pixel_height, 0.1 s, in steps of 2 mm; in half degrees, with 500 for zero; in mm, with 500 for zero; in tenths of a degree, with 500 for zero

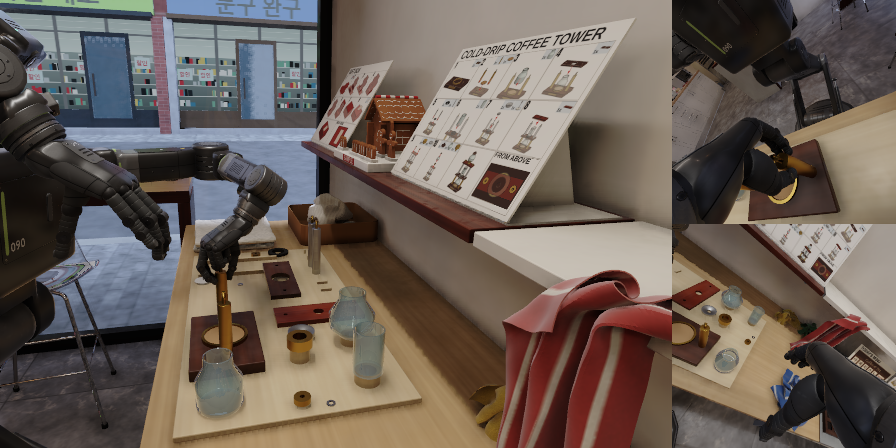R -276 186 532, 0 100 0, 99 0 16, 96, tips 15 -12 123, 21 106 124, 4 106 125, -13 107 122, -28 104 102. L -245 381 914, 0 100 0, 87 0 50, 18, tips 16 -29 124, 23 -62 125, 6 -63 125, -10 -43 56, -22 -42 51. Base. Camera 1281, 1 27 96, 100 -2 0

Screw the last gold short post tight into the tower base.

R111247548t500500500 L220275450500486500498t499500500r500501500l500500500 B500500500
